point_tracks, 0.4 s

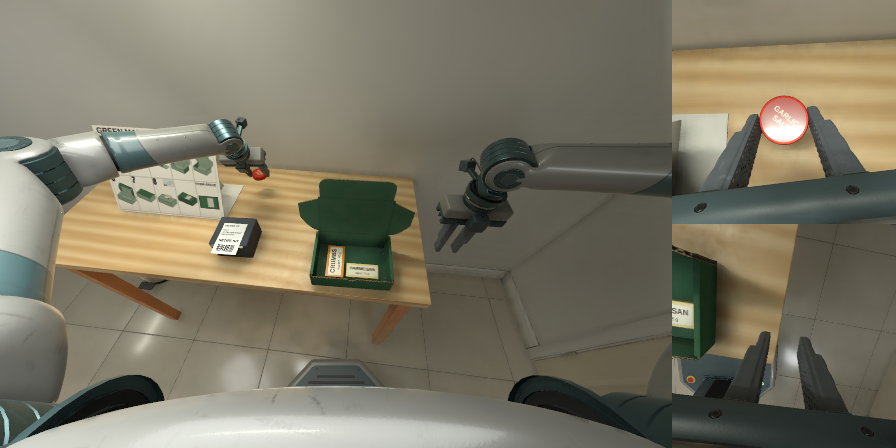R 290 58 587, 0 61 79, 100 6 -5, 32. L -290 -191 839, -1 13 99, 100 0 1, 54. Base. Head 0 52. Camera 1471, 0 -61 -79
0: (467.0, 215.9, 0.492)
1: (435.6, 244.5, 0.588)
2: (455.9, 245.8, 0.586)
10: (244.9, 158.7, 0.720)
11: (267.4, 172.0, 0.839)
12: (247.6, 172.0, 0.839)
base: (0.000, 0.000, 0.000)
head: (0.001, 0.907)

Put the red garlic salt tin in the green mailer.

0: (467.0, 215.9, 0.492)
1: (435.6, 244.4, 0.588)
2: (455.9, 245.7, 0.586)
10: (244.3, 173.7, 0.651)
11: (268.4, 186.0, 0.770)
12: (248.0, 186.0, 0.770)
head: (-0.001, 0.907)
